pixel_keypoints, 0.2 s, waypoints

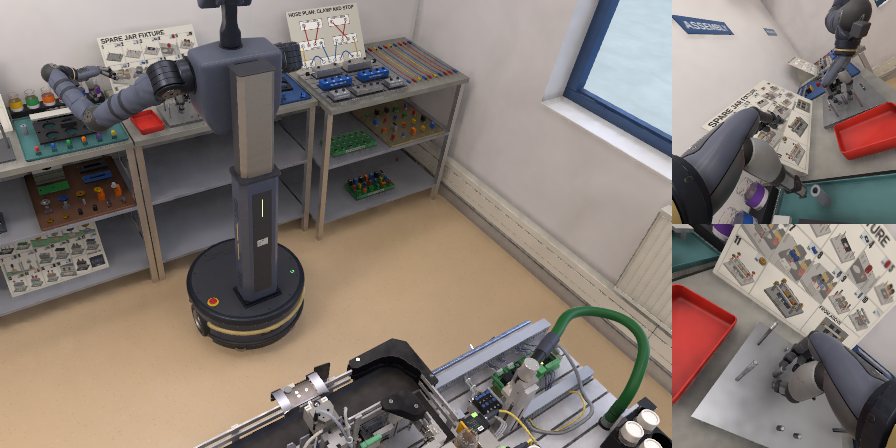R -674 -500 2352, -15 72 68, -52 -64 57, 9, tips 15 29 125, 16 63 126, 6 44 74, -10 41 66, -21 39 59. L -938 -554 2216, 26 42 87, -60 78 -20, 96, tips 15 12 123, 21 -106 124, 4 -106 125, -13 -107 122, -28 -104 102. Base. Camera 1247, 8 -75 -65

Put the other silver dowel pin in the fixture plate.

R343289500347330499343323502t500498500i500500500m500500500r500500500l500500500 L251267500 B500500500
